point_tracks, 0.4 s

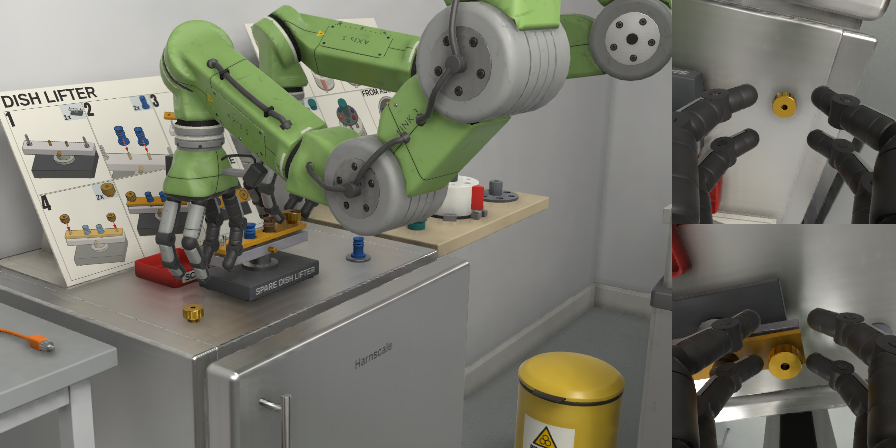R -78 -22 1319, -1 96 26, 73 -17 67, 32, tips 18 -24 146, 18 24 146, -18 25 146, -18 -24 146. L -166 50 1102, -1 96 27, -46 23 -85, 37, tips 18 26 146, 18 -26 146, -18 -27 146, -18 26 147. Base. Camera 422, 1 -96 -27
0: (283.0, 129.1, 1.288)
1: (270.0, 211.1, 1.302)
2: (296.4, 205.5, 1.337)
3: (0.018, -0.024, 0.146)
4: (0.018, 0.024, 0.146)
5: (-0.018, 0.025, 0.146)
6: (-0.018, -0.024, 0.146)
10: (199.7, 169.1, 1.070)
11: (189.3, 269.0, 1.078)
12: (216.0, 256.7, 1.126)
13: (0.018, 0.026, 0.146)
14: (0.018, -0.026, 0.146)
15: (-0.018, -0.027, 0.146)
16: (-0.018, 0.026, 0.147)
base: (0.000, 0.000, 0.000)

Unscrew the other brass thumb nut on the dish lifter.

0: (293.7, 129.1, 1.292)
1: (276.9, 207.2, 1.327)
2: (310.9, 208.8, 1.320)
3: (0.018, -0.023, 0.146)
5: (-0.018, 0.024, 0.146)
10: (199.9, 169.0, 1.070)
11: (189.5, 268.9, 1.078)
12: (216.2, 256.6, 1.126)
16: (-0.018, 0.027, 0.147)
